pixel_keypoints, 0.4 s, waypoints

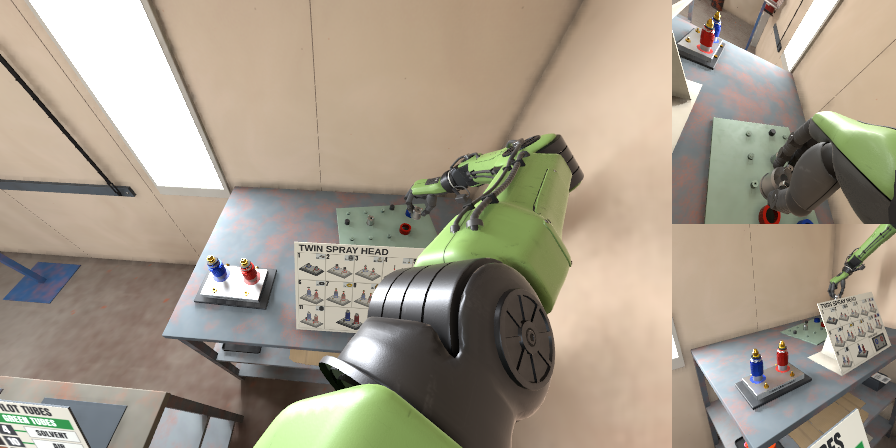R 266 -45 855, 0 64 77, -86 -39 33, 24, tips 15 25 125, 24 63 126, 6 64 125, -10 42 58. Base. Head -52 50. Camera 1690, 0 -64 -77

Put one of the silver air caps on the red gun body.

R588435500583480503574475497t501509498i499495499m501497499r500500500 B500500599
